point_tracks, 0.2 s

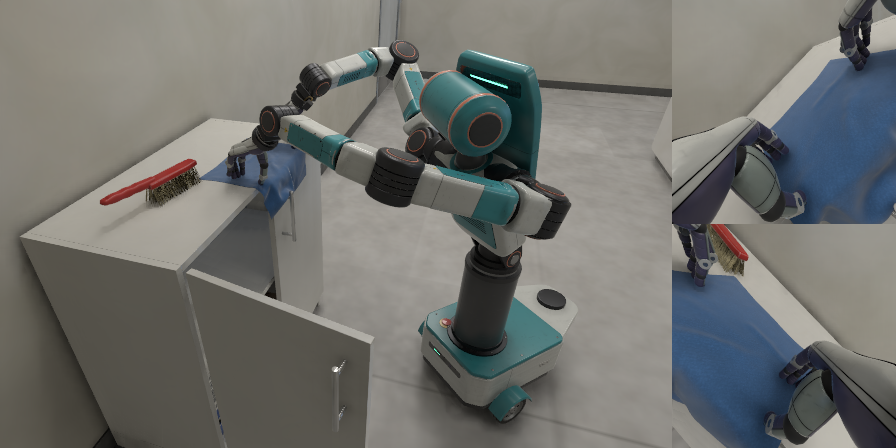R -163 -246 1371, 1 84 54, -99 -6 10, 48, tips 15 16 122, 21 79 123, 4 80 123, -12 79 120, -27 81 107. L -229 -129 1184, -10 81 58, 85 38 -38, 52, tips 16 -12 122, 21 -79 123, 4 -80 123, -12 -79 120, -28 -81 107. Camera 1350, 0 -84 -54
0: (279.1, 104.9, 1.306)
1: (292.9, 143.7, 1.368)
2: (271.1, 142.8, 1.375)
3: (0.015, 0.016, 0.122)
4: (0.021, 0.079, 0.123)
5: (0.004, 0.080, 0.123)
6: (-0.012, 0.079, 0.120)
7: (-0.027, 0.081, 0.107)
10: (248.4, 133.0, 1.114)
11: (259.7, 179.3, 1.171)
12: (238.7, 170.2, 1.198)
13: (0.016, -0.012, 0.122)
14: (0.021, -0.079, 0.123)
15: (0.004, -0.080, 0.123)
16: (-0.012, -0.079, 0.120)
17: (-0.028, -0.081, 0.107)

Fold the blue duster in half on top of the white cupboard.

0: (279.1, 106.1, 1.308)
1: (293.1, 144.7, 1.370)
2: (270.9, 143.8, 1.377)
3: (0.015, 0.015, 0.123)
10: (249.0, 134.0, 1.114)
11: (259.0, 179.8, 1.173)
12: (239.2, 170.7, 1.197)
13: (0.016, -0.016, 0.122)
15: (0.004, -0.079, 0.123)
17: (-0.028, -0.081, 0.106)
